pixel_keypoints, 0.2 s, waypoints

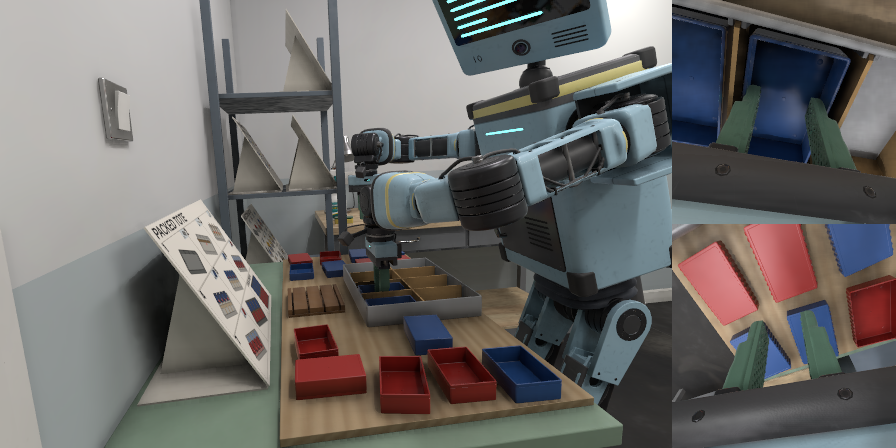R 98 -27 1188, 5 99 16, -100 4 5, 29. L 105 154 899, 5 99 16, -13 -16 98, 40. Base. Camera 344, -5 -99 -16

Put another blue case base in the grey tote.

R530426499539485499523486499 L544526500541595504549610496 B500500500
